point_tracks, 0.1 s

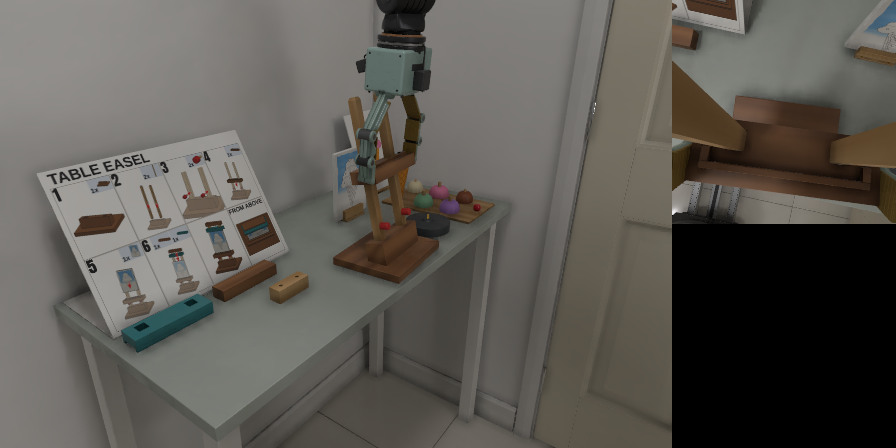R 110 -113 1001, -4 90 42, 57 -33 76, 169. Camera 486, -2 -92 -39
0: (393.6, 111.0, 0.951)
1: (364.4, 180.7, 0.930)
2: (408.7, 158.6, 1.073)

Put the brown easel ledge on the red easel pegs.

0: (395.6, 120.4, 0.955)
1: (367.7, 189.4, 0.938)
2: (409.4, 167.3, 1.073)
